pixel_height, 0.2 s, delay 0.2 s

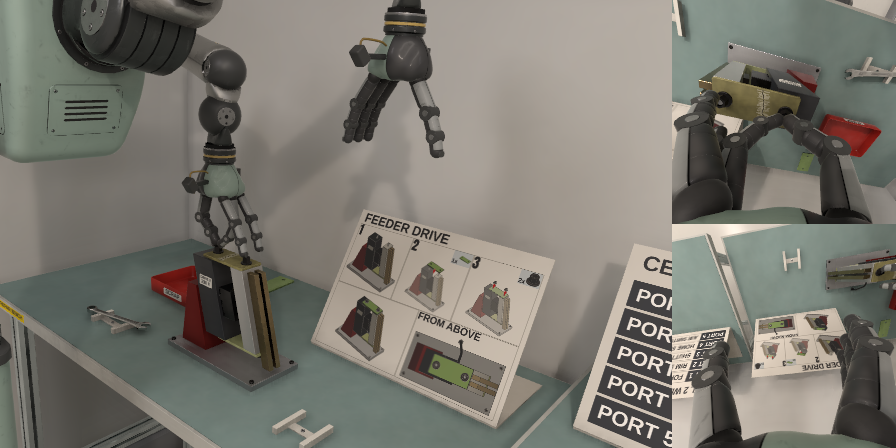R 95 127 904, 0 100 0, -71 0 70, 126, tips 0 -75 145, 23 74 147, 0 74 147, -23 74 147. L -203 365 1111, 0 100 -4, -86 2 51, 0, tips 0 8 143, 23 -79 145, 0 -7 146, -23 -78 145. Base. Camera 598, 2 28 96, 100 -6 0

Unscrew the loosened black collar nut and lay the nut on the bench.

R395138471 L218238232500500500506t500508502i500483489m500494500r500481489
